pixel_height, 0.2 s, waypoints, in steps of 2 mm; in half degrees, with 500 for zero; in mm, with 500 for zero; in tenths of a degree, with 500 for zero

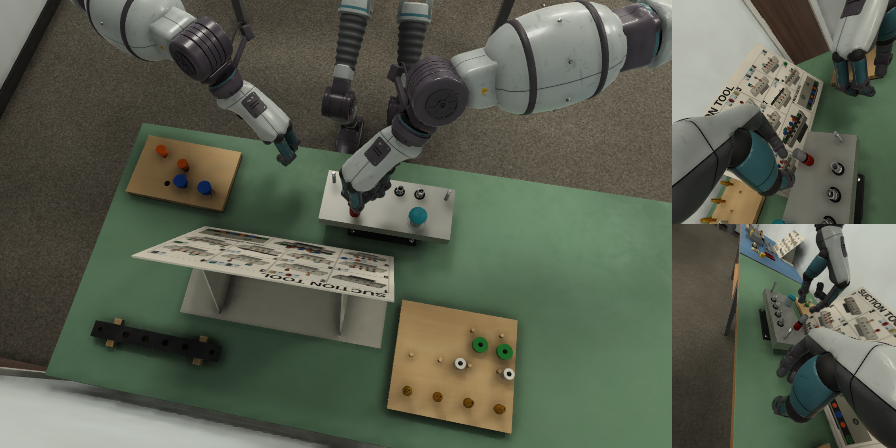R -157 872 516, 0 100 0, 73 0 -68, 32, tips 21 32 153, 34 84 155, 9 85 154. L 37 816 367, 6 99 -12, 83 1 56, 11, tips 21 -36 153, 23 -80 155, 9 -54 93. Base. Camera 1772, -3 93 36, 100 3 0

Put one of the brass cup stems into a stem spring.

R275144450500500500501t500500500i500500500 L375218478501497502501t500500500i500500500m500500500
